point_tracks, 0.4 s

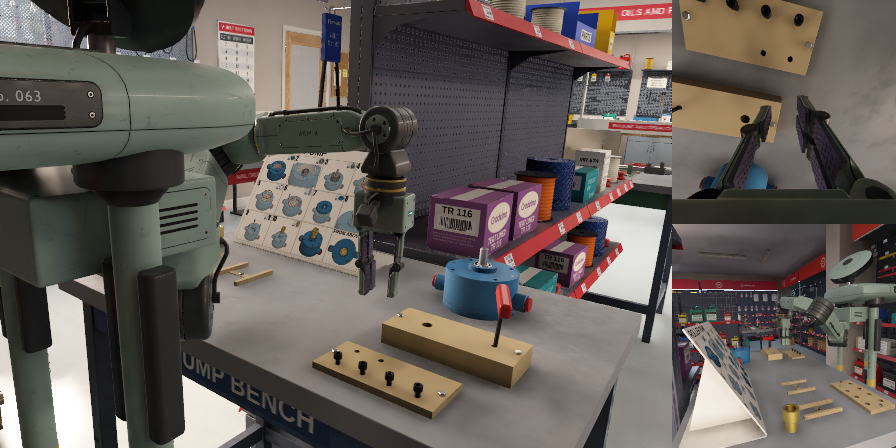R 71 95 847, -3 97 24, -90 -13 42, 31. Base. Camera 399, 3 -97 -24
0: (383.1, 209.2, 0.817)
1: (394.0, 284.7, 0.836)
2: (364.4, 278.9, 0.857)
base: (0.000, 0.000, 0.000)

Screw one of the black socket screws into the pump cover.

0: (369.6, 218.9, 0.791)
1: (381.3, 294.9, 0.816)
2: (351.2, 292.4, 0.823)
